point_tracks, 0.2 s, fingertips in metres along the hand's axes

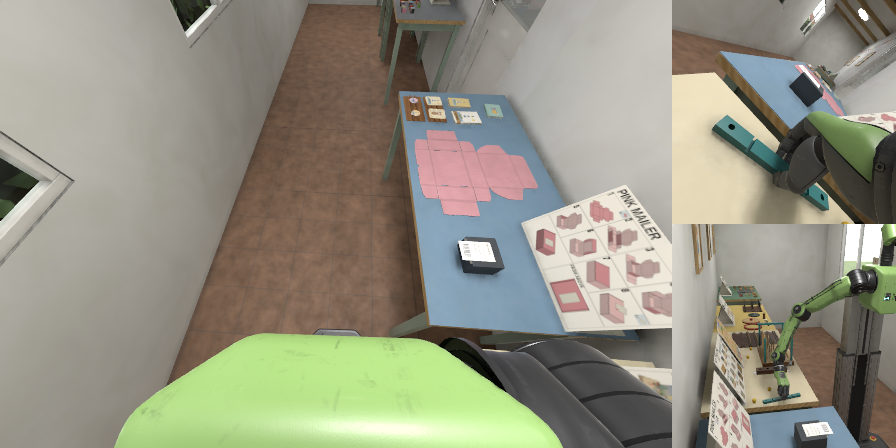R 563 439 679, 15 41 90, -10 -90 43, 17, tips 14 29 124, 24 60 126, 6 61 125, -10 40 63. Base. Camera 1624, 0 -51 -86
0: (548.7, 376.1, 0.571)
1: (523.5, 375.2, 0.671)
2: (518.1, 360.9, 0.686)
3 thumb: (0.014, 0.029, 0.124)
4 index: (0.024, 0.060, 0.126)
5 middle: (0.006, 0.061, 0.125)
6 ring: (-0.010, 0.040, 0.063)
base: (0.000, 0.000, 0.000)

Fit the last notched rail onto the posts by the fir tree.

0: (551.7, 376.5, 0.563)
1: (524.6, 372.5, 0.666)
2: (521.3, 363.8, 0.676)
3 thumb: (0.016, 0.050, 0.118)
4 index: (0.022, 0.050, 0.122)
5 middle: (0.005, 0.052, 0.121)
6 ring: (-0.010, 0.040, 0.060)
